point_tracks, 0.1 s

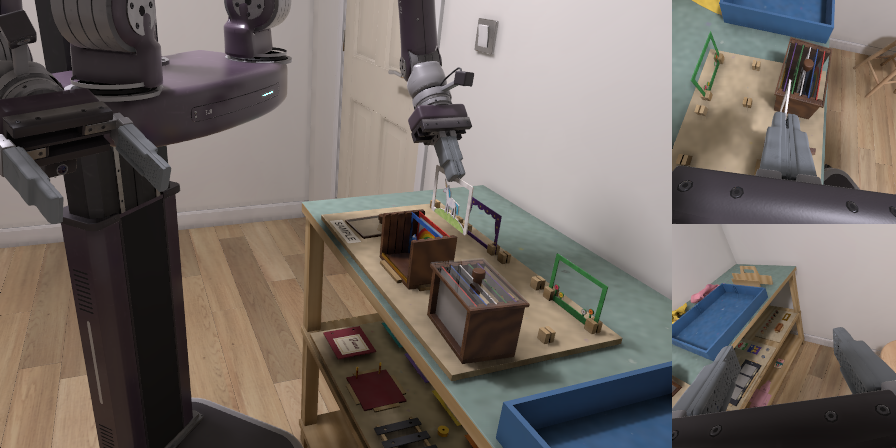R -205 -33 509, 70 61 -37, -64 30 -71, 94. L 205 -89 971, 22 92 -32, -94 11 -33, 1. Base. Camera 543, 4 -91 -41
0: (40.1, 113.7, 0.553)
1: (161.6, 170.8, 0.549)
2: (44.0, 203.7, 0.468)
10: (434.8, 111.2, 1.009)
11: (448.5, 171.7, 0.968)
12: (459.0, 170.7, 0.975)
base: (0.000, 0.000, 0.000)

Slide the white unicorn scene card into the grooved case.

0: (39.8, 113.3, 0.553)
1: (161.1, 170.4, 0.549)
2: (43.5, 203.1, 0.469)
10: (414.9, 107.7, 1.039)
11: (427.2, 166.3, 0.997)
12: (437.1, 165.5, 1.004)
base: (0.000, 0.000, -0.001)
